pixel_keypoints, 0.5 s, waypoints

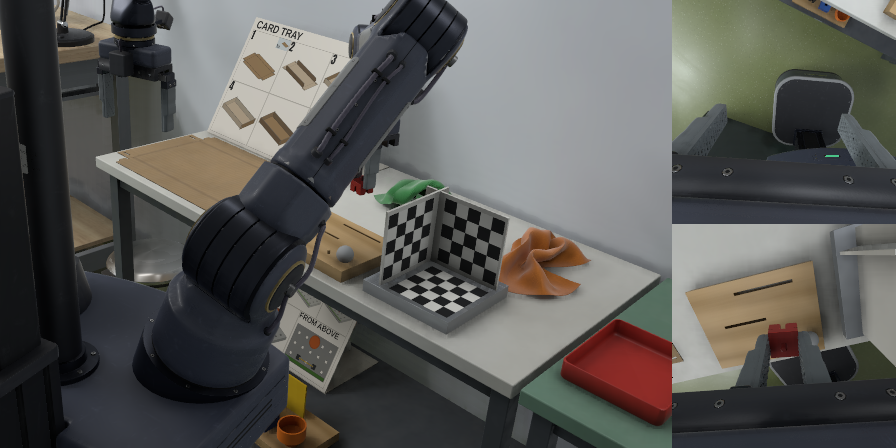R 45 -79 1351, -7 90 44, 59 39 -71, 27. L -327 -177 1309, -7 90 43, 90 24 -37, 110. Camera 660, 7 -90 -43

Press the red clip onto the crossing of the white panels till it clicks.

R601308464587411458597416473 L299230500334350500271327500
